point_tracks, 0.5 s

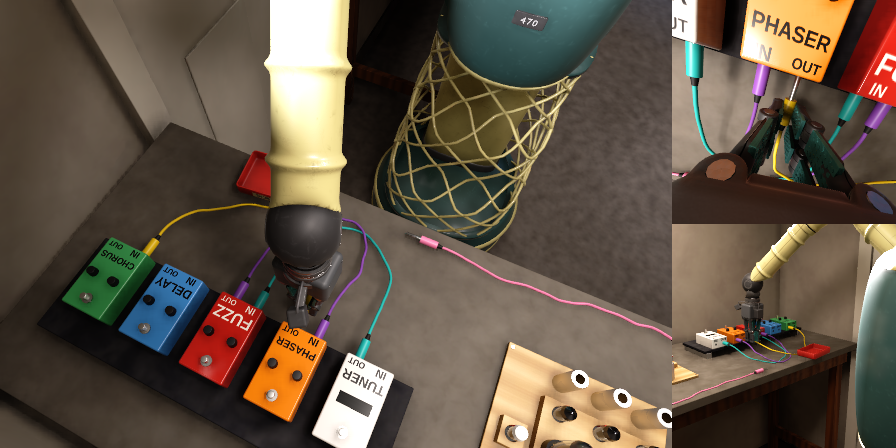R -40 112 672, -2 47 88, -90 -39 18, 13. Camera 1575, 1 -45 -89
0: (307.2, 265.2, 0.565)
1: (319.4, 298.3, 0.668)
2: (300.7, 289.5, 0.675)

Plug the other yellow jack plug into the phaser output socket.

0: (304.2, 269.7, 0.561)
1: (313.2, 300.7, 0.665)
2: (301.8, 295.3, 0.669)
